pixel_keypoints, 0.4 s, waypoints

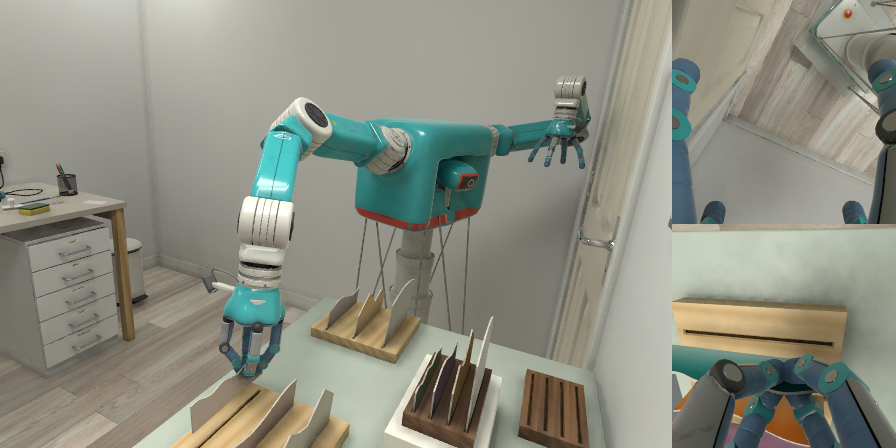R -128 209 600, -15 98 10, 94 11 33, 1, tips 0 -7 122, 7 0 123, 0 7 123, -7 0 123. L 668 -189 1263, -6 96 28, -70 16 -70, 126, tips 0 73 123, 73 0 123, 0 -73 123, -73 0 123. Base. Camera 451, 5 -96 -28

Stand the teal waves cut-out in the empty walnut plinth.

R513536592496646590505647586t500515490i477500483m500478485r523500483 L725346500 B500500500
